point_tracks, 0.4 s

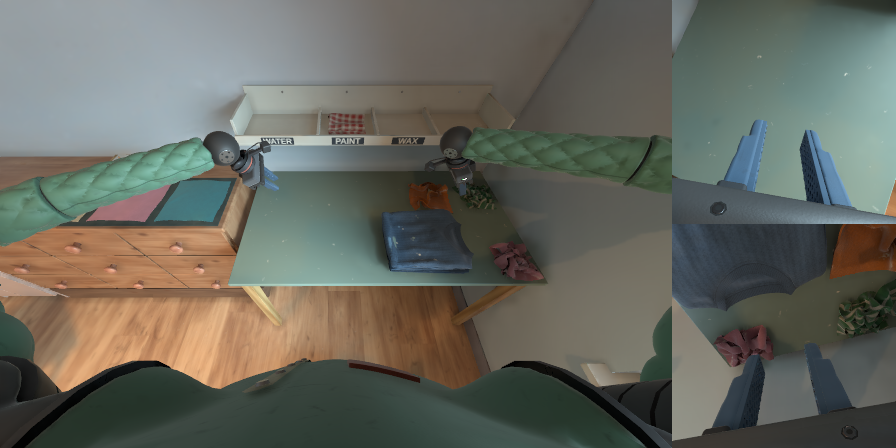R 443 -131 798, 46 50 74, -2 -82 57, 36. L -214 -143 774, 43 27 86, 17 91 -37, 30. Base. Head 0 52. Camera 1618, 0 -61 -79
0: (457.2, 162.9, 0.710)
1: (461.9, 192.1, 0.782)
2: (456.7, 180.6, 0.814)
10: (246.4, 164.5, 0.671)
11: (273.6, 188.0, 0.765)
12: (272.6, 175.7, 0.784)
base: (0.000, 0.000, 0.000)
head: (0.000, 0.906)

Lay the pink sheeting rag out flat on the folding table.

0: (476.6, 177.4, 0.720)
1: (481.0, 205.1, 0.789)
2: (475.0, 193.5, 0.822)
10: (246.7, 164.3, 0.671)
11: (273.9, 187.8, 0.765)
12: (272.9, 175.5, 0.784)
